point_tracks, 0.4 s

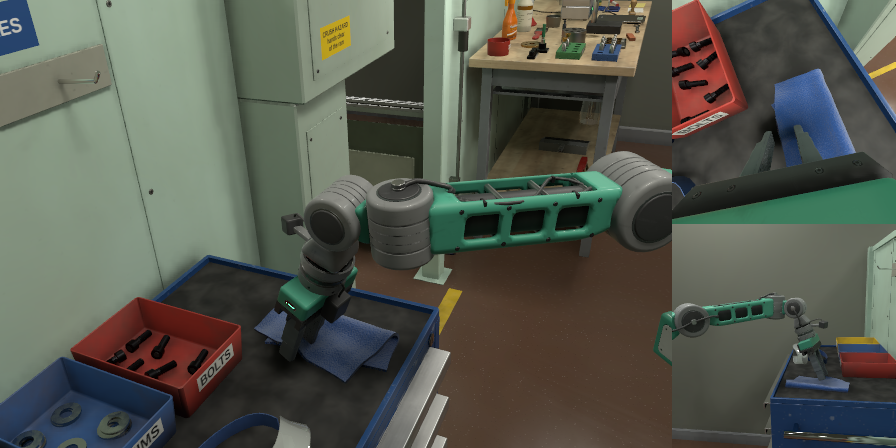R -54 174 902, -24 72 65, 62 -41 67, 35. Camera 1564, -6 -88 -48
0: (316.1, 288.2, 0.824)
1: (285.4, 351.3, 0.884)
2: (310.2, 331.1, 0.921)

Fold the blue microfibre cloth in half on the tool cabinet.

0: (315.7, 289.2, 0.827)
1: (286.7, 350.7, 0.889)
2: (308.3, 333.1, 0.921)
